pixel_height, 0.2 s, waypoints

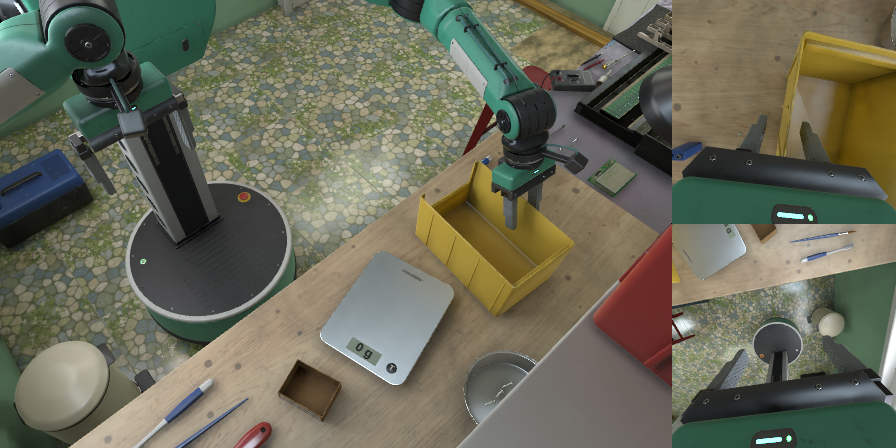R -256 507 452, 0 100 0, -76 0 -65, 110. L 336 783 553, 18 94 -30, -82 -2 -57, 49. Camera 869, -1 82 57, 100 1 0

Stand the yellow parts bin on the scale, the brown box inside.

R148160362 L521214086500500500465
